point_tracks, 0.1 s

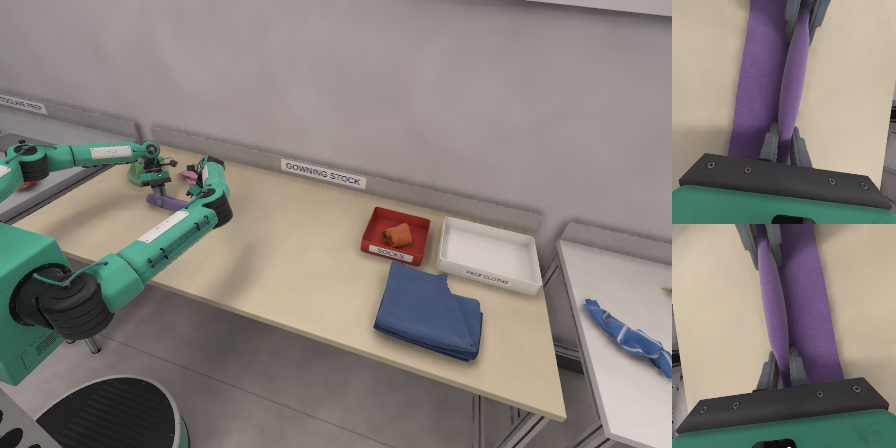R -572 -53 1413, -51 78 35, 27 -25 93, 15. L -707 -89 1442, 17 96 21, -28 25 -93, 16. Base. Camera 901, 7 -78 -62
0: (203.0, 185.0, 1.371)
1: (188.7, 210.6, 1.397)
2: (194.4, 208.8, 1.430)
10: (153.4, 171.7, 1.417)
11: (158.1, 201.9, 1.426)
12: (164.6, 200.2, 1.459)
base: (0.000, 0.000, 0.000)

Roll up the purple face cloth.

0: (202.9, 185.4, 1.371)
1: (188.2, 211.1, 1.394)
2: (193.8, 209.5, 1.427)
10: (153.3, 172.2, 1.418)
11: (157.6, 202.3, 1.423)
12: (163.9, 200.9, 1.455)
